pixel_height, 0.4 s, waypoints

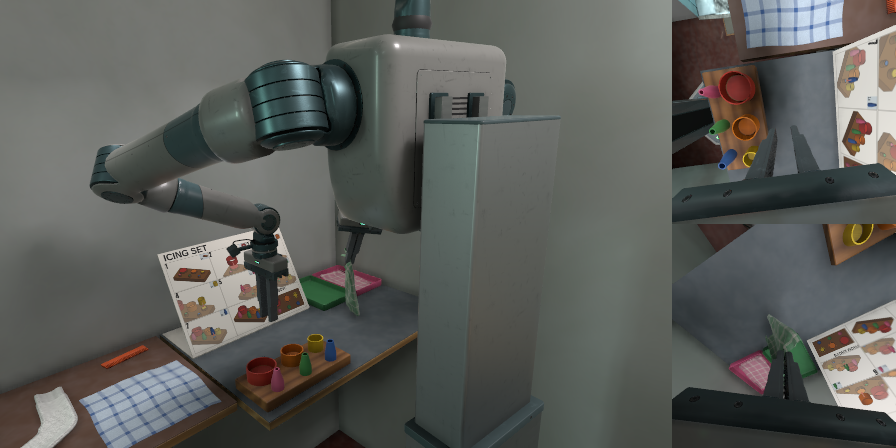R 34 459 1284, -21 92 34, -97 -16 -17, 3. L -187 530 1062, 0 100 0, -71 0 71, 26. Base. Camera 658, 0 26 97, 100 2 0

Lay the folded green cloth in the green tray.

R355252207490549529497 B500500500
